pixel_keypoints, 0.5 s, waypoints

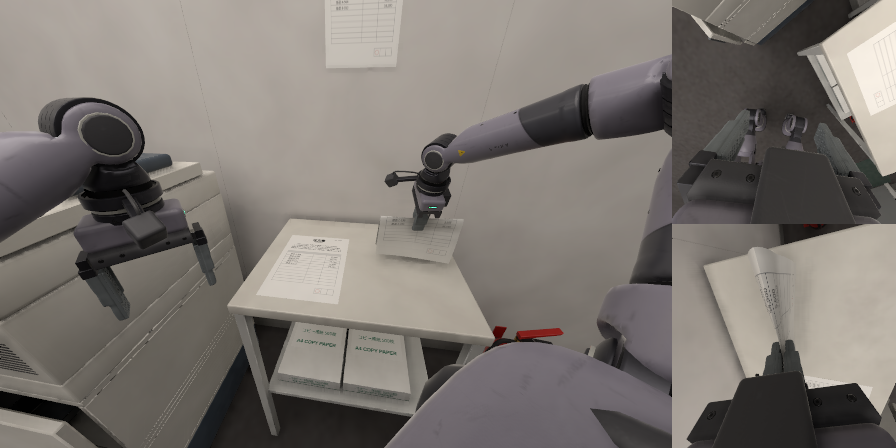R 217 0 595, 4 67 74, -8 74 -66, 6. L -239 93 321, 0 88 47, 80 -28 53, 94. Camera 1156, 0 -88 -47

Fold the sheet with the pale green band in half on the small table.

R595499450579515491581534499 L298483501
